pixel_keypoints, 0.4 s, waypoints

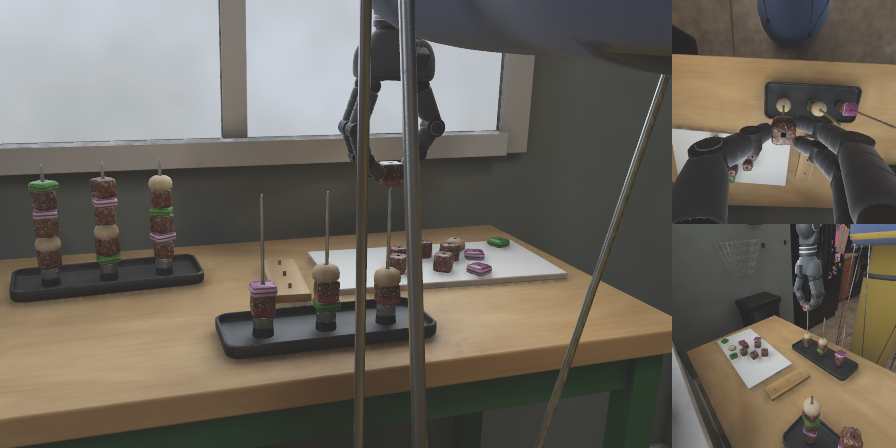R 74 -84 988, -2 97 26, -96 5 -28, 27, tips 0 -26 176, 15 23 178, -15 23 178. Camera 414, 2 -97 -26

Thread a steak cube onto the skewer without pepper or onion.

R557297502564429500542430504t500507498i500495498m500494498
